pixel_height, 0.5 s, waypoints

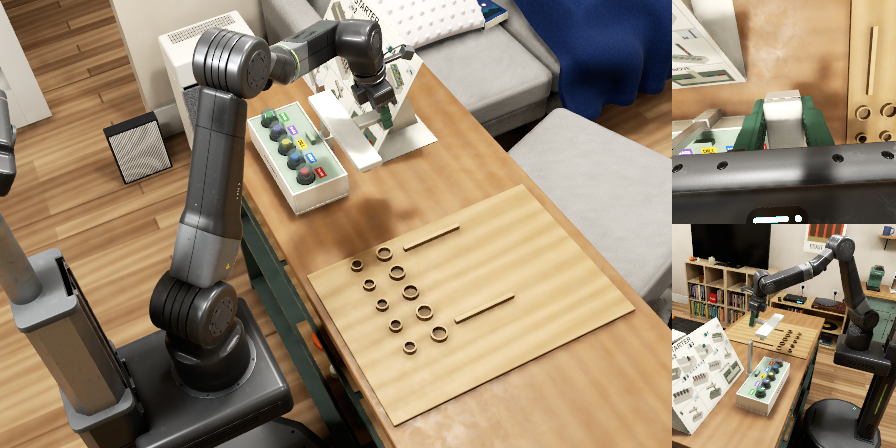R 2 1195 1352, 16 98 7, 42 0 -91, 33. Base. Camera 1432, -6 75 66, 100 8 0

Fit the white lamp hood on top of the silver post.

R323079275500500501467 B500500500
